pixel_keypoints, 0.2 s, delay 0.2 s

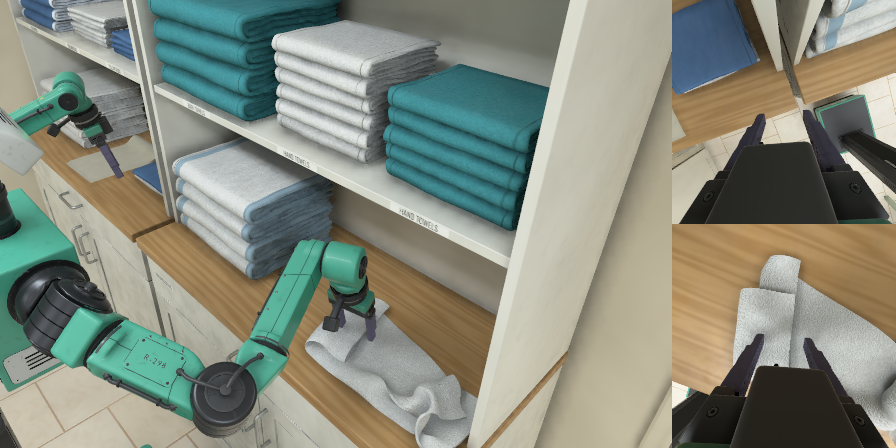R 42 214 1070, 11 64 76, 86 32 -40, 59. L -574 -146 1364, 22 75 63, 48 48 -74, 55. Camera 810, 0 -84 -55

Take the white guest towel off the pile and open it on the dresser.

R513619515504653512531672519 L258356500
